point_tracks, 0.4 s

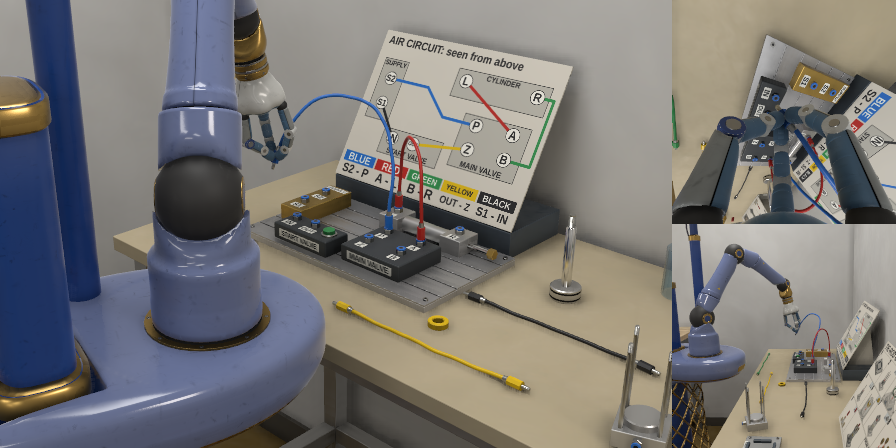R -107 -125 1711, 21 83 52, 75 -47 45, 5, tips 0 -8 144, 12 3 145, -11 2 146. Base. Camera 731, 0 -92 -40
0: (255.8, 88.3, 1.649)
1: (267.2, 153.8, 1.706)
2: (278.7, 147.4, 1.717)
3: (0.000, -0.008, 0.144)
4: (0.012, 0.003, 0.145)
5: (-0.011, 0.002, 0.146)
base: (0.000, 0.000, 0.000)

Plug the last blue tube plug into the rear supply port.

0: (281.9, 95.9, 1.746)
1: (306.5, 152.1, 1.807)
2: (315.4, 146.0, 1.810)
3: (0.000, -0.006, 0.143)
4: (-0.006, 0.000, 0.135)
5: (0.008, -0.001, 0.136)
